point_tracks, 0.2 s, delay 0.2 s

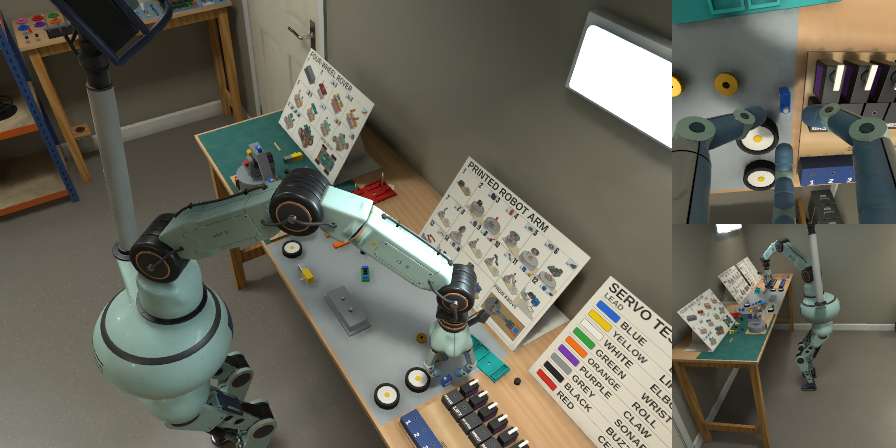R 249 320 1223, 5 77 63, 0 64 -77, 37, tips 0 -27 147, 23 13 147, -23 13 147. Base. Camera 2008, -1 -71 -70
0: (450.2, 330.7, 1.146)
1: (443.8, 354.6, 1.245)
2: (447.7, 375.9, 1.200)
3: (0.000, -0.027, 0.147)
4: (0.023, 0.013, 0.147)
5: (-0.023, 0.013, 0.147)
base: (0.000, 0.000, 0.000)

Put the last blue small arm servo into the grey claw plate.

0: (451.5, 334.8, 1.150)
1: (445.3, 358.3, 1.248)
2: (449.3, 379.8, 1.203)
4: (0.024, 0.013, 0.147)
5: (-0.024, 0.013, 0.147)
